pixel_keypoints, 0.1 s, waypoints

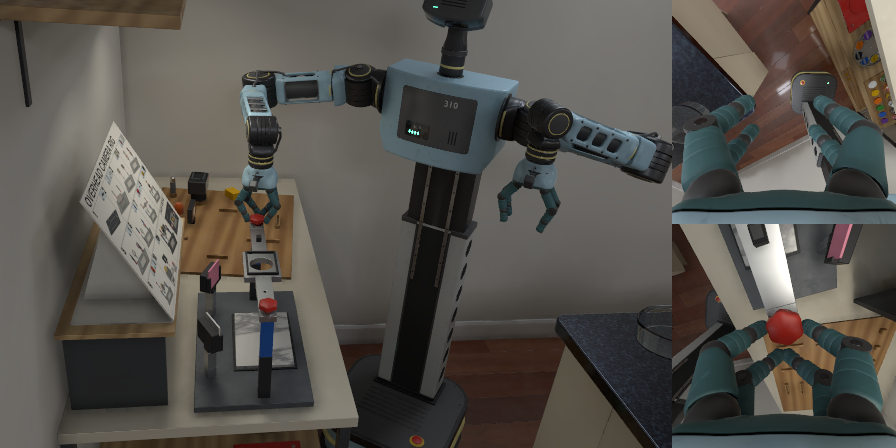R -191 -23 1582, -9 88 46, -99 -12 3, 30, tips 18 -22 130, 19 24 131, -19 4 130, -19 -6 130. L 401 -13 1360, -9 88 46, -89 -28 37, 60, tips 19 38 131, 19 -38 131, -19 -37 131, -19 38 131. Base. Camera 978, 9 -88 -46

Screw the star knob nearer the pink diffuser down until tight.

R426418500430487497418482502t500518494i500471488m500474483r500525484 L699412500666481501706499499t500500500i500501500m500500500r500500500 B500500500
